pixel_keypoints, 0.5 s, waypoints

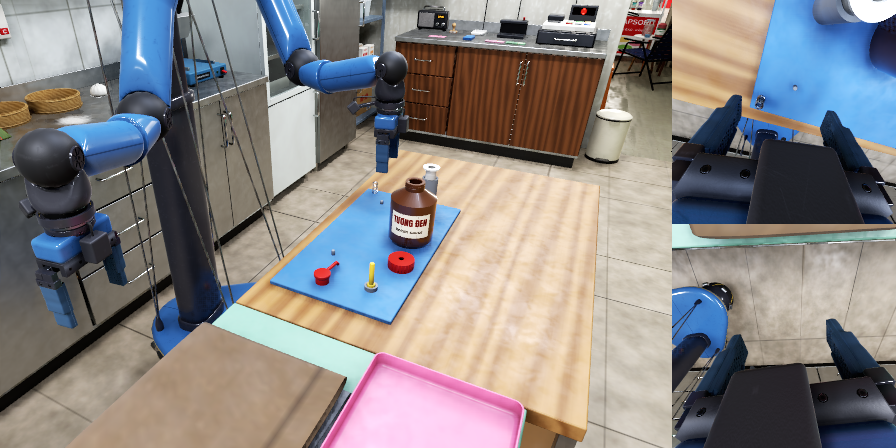R -366 109 712, -1 87 50, -32 47 -82, 94. L 129 -161 1188, 1 87 49, -33 46 -82, 94. Base. Camera 578, 1 -87 -50

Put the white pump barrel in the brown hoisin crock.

R235509497283579498227647498 L584313441588397439602381412 B500499500
